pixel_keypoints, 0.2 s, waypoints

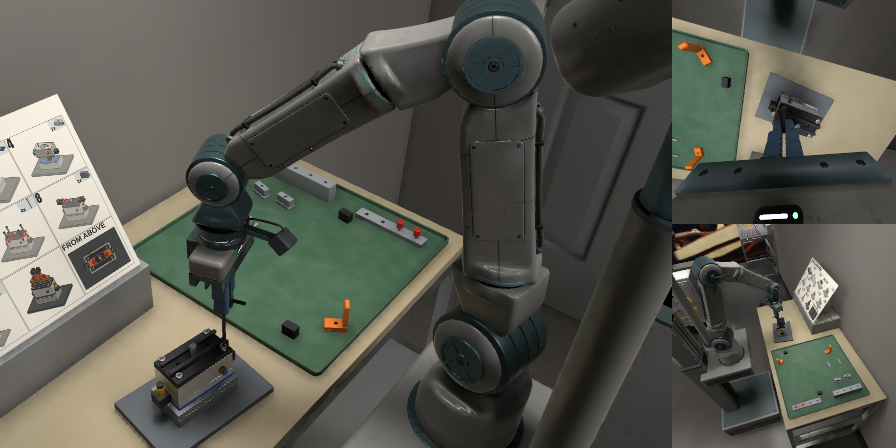R -157 110 1006, -8 78 62, -28 57 -77, 4. Base. Camera 922, 8 -78 -62

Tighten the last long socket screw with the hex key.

R386518501390609499384623503 B500500500
